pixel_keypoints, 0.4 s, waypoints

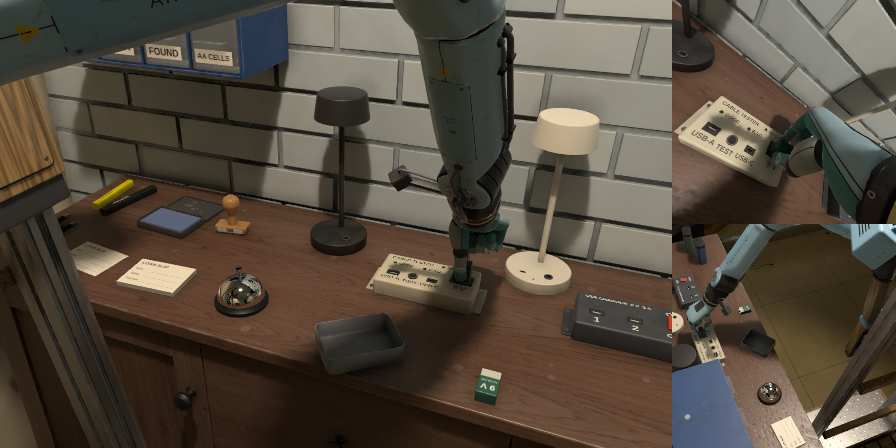R 196 69 916, -1 89 45, 39 -41 82, 2, tips 15 35 124, 16 60 125, 6 45 63, -10 42 56, -22 41 51. Camera 1347, 0 -88 -48

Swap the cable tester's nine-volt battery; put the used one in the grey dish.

R633455490623563497626554493t505535482i507466481m500500500r500501499l501500500
